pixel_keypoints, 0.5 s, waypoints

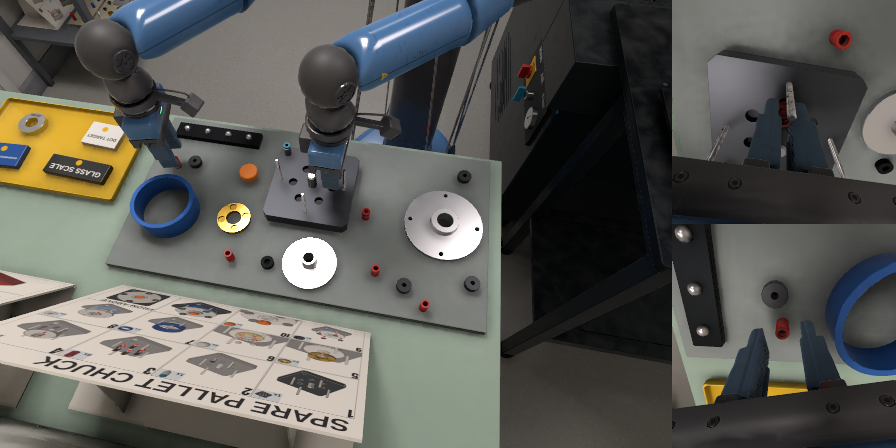R -302 -131 749, 2 46 89, 6 89 -46, 32. L -7 -80 711, 1 46 89, -21 87 -45, 12. Base. Camera 659, -1 -46 -89

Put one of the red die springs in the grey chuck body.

R306322500 L493365505494439508496425500 B500500500
